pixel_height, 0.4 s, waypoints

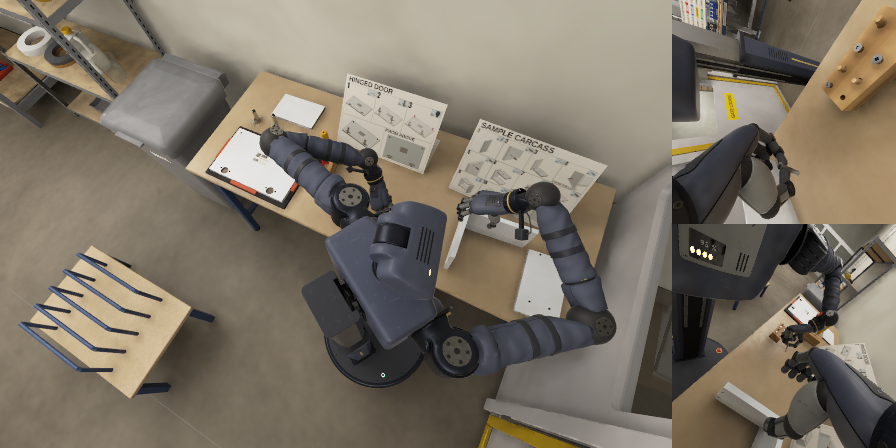R 310 976 418, 0 100 1, -92 0 38, 68, tips 15 6 125, 21 88 125, 4 88 125, -13 89 122, -28 91 109. L 69 1159 568, 59 80 -1, 28 -20 94, 0, tips 18 -36 106, 19 -53 108, 7 -45 63, -10 -43 56, -22 -42 51. Base. Camera 1282, -10 91 40, 99 11 0

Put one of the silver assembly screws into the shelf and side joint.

R475220306500500500499t500500500i500500500m500500500l500500500 L411206118520529465501t501495498i500504498m500500500r500500500l500500500 B500500500
